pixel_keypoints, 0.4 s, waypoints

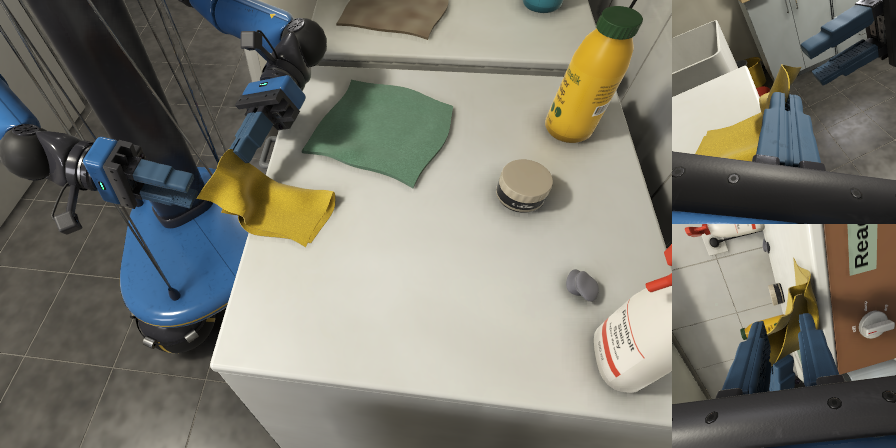R -215 -49 653, 97 23 0, -13 52 85, 28. L -138 -107 677, -38 85 -36, -76 -7 65, 2. Camera 554, -5 -57 -82

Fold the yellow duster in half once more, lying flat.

R289451543365468549368491538 L441300500402392498410391502
